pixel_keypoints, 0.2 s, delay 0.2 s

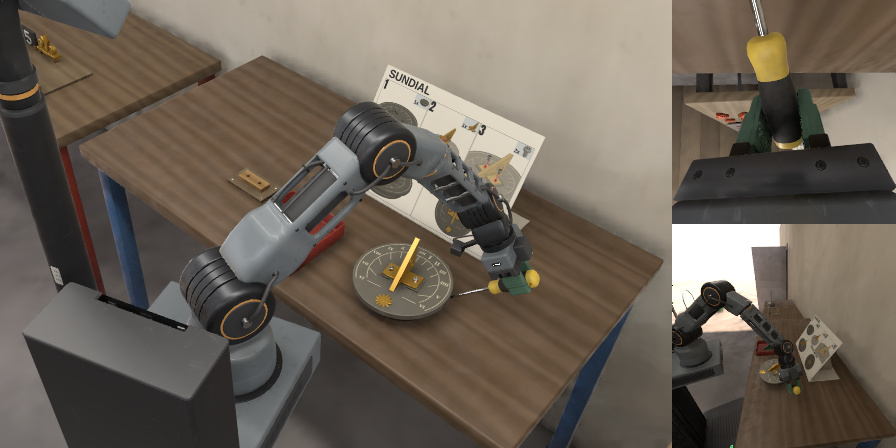R 355 110 1407, 51 76 40, 37 -62 69, 29. Base. Camera 1982, 3 -74 -67

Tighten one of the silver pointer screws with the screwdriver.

R649477476660557496663546482 B500500500
